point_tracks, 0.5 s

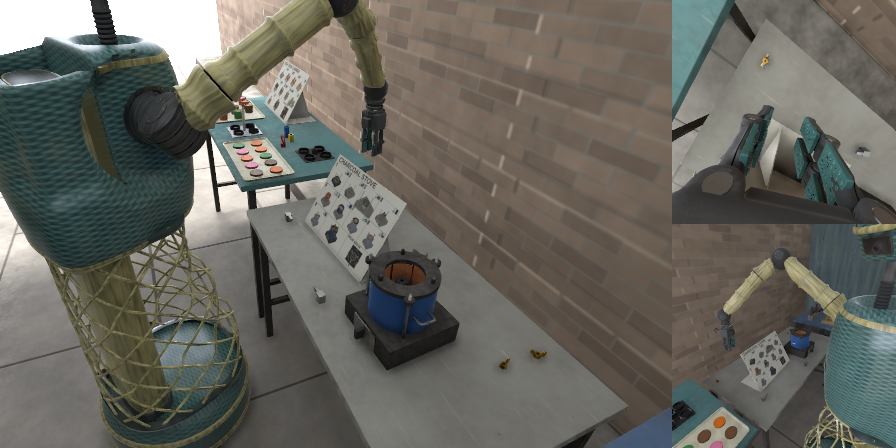R 139 -292 1603, -1 84 55, 70 40 -59, 38. Base. Camera 892, 3 -84 -54
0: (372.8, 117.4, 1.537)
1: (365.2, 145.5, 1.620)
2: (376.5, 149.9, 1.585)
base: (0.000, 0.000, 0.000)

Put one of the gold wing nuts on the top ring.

0: (370.5, 136.8, 1.667)
1: (365.2, 162.3, 1.748)
2: (371.4, 166.2, 1.716)
